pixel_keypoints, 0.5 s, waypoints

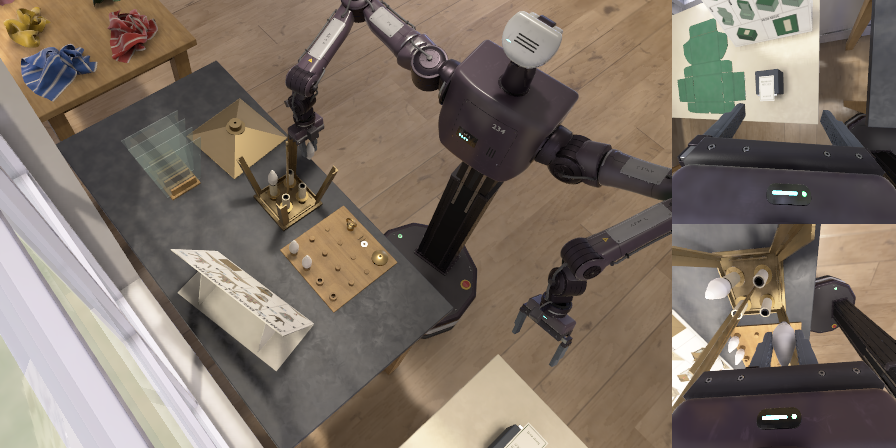R -88 -243 1810, 6 60 80, 75 -55 36, 31. L 501 303 1385, -15 82 55, -54 -54 65, 110. Base. Camera 1725, 7 -47 -88

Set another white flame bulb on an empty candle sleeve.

R447364529451403532455398526 L713627500676653500716705500 B500500500
